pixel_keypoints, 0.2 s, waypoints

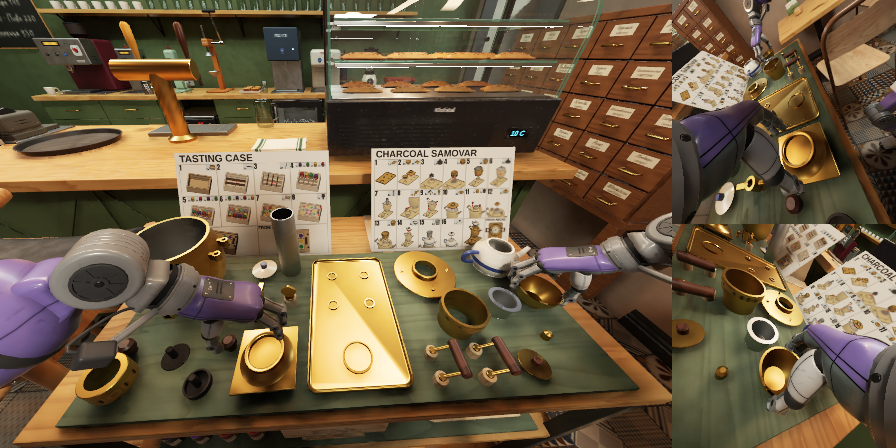R 453 150 501, 0 80 60, -82 -34 46, 70, tips 15 6 125, 24 92 125, 6 91 125, -10 40 59. L -147 191 377, -1 80 60, -95 18 -25, 83, tips 15 2 124, 24 -96 126, 6 -96 125, -10 -40 66. Base. Head -8 37. Camera 479, 0 -80 -60

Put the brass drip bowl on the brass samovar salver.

R744521448731597460687572451t501517499i499490501m499494499r500501498 L393603500382682500441654499t500500500i500500500m500501500r500499499 B499500500 E501499
